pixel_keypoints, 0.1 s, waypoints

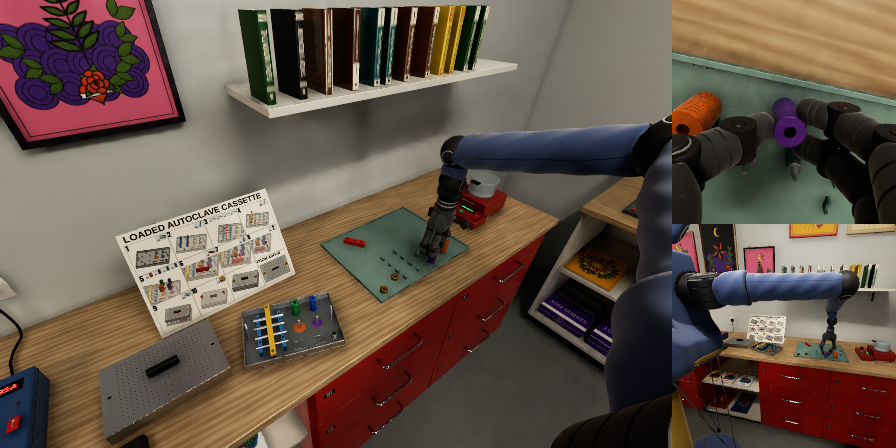R 337 91 1056, -2 82 57, -71 39 -59, 13, tips 0 -18 176, 15 18 178, -15 17 178. Base. Camera 754, 0 -81 -59

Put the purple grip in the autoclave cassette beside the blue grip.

R605483479599526477596530484t500507497i500495498m500495499 B500500500
